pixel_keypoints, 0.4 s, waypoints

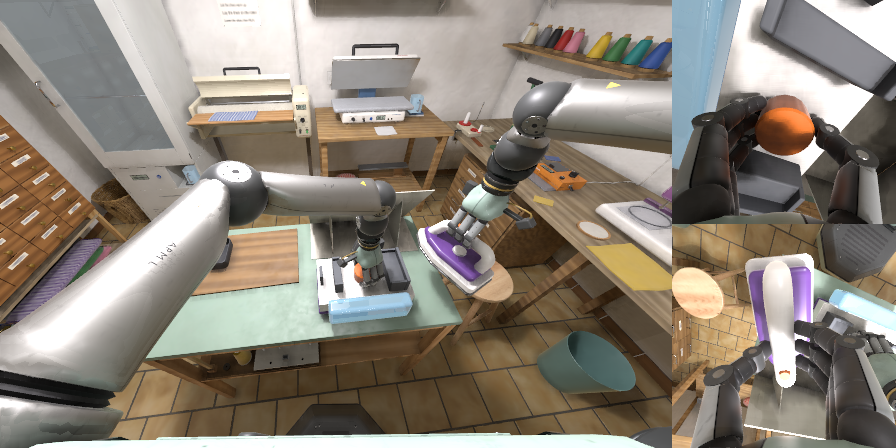R 333 27 572, 0 70 71, -86 37 -36, 22, tips 0 -21 145, 23 18 146, 0 18 146, -23 18 146. L 87 154 710, 0 70 71, -46 -63 62, 57, tips 0 39 145, 23 -28 147, 0 -36 147, -23 -28 147. Base. Camera 706, 0 -70 -71

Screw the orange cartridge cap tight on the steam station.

R652457495633510491625516500t500531485i500482493m500483494r500483494 L530536500521560492531581509t500476494i500512497m500514498r500514496 B500500500
